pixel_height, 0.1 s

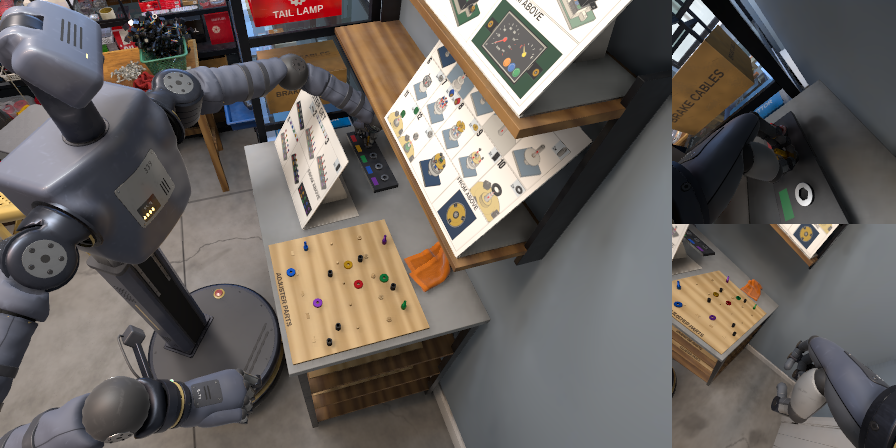R -179 730 164, 0 100 0, 93 0 37, 11, tips 17 28 107, 17 66 108, 6 43 74, -10 40 66, -21 39 60. L 112 1039 1118, 0 100 0, 30 0 -95, 4, tips 16 -35 124, 24 -53 125, 5 -55 125, -10 -43 56, -22 -42 51. Base. Camera 1082, -1 81 58, 100 1 0

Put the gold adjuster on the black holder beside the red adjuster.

R232399352500500500501t500500500i500500500m500500499r500500500l500500499 L368141041500500500496t501495498i500503498m500502498r500500500l500500500 B500500500
